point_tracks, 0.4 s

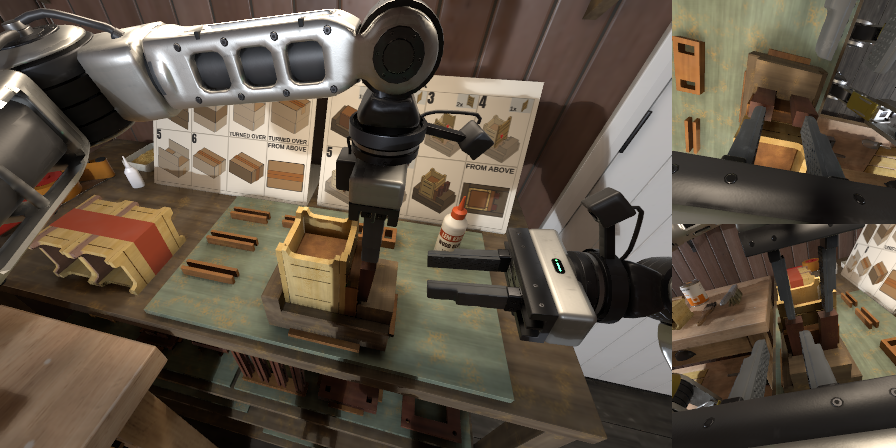R 114 56 321, -95 -2 30, 24 -66 72, 33. L 47 19 360, 0 75 67, -23 65 -73, 38. Base. Head 14 42. Camera 431, 0 -74 -67
0: (565.7, 282.0, 0.285)
1: (437.7, 292.5, 0.302)
2: (437.0, 255.4, 0.340)
10: (383.1, 150.2, 0.280)
11: (368.9, 254.7, 0.339)
12: (375.3, 222.8, 0.381)
base: (0.000, 0.000, 0.000)
head: (0.244, 0.732)

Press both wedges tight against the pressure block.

0: (565.5, 281.9, 0.286)
1: (437.8, 292.6, 0.302)
2: (436.9, 255.5, 0.340)
10: (381.9, 161.4, 0.287)
11: (368.2, 261.9, 0.346)
12: (374.6, 229.8, 0.388)
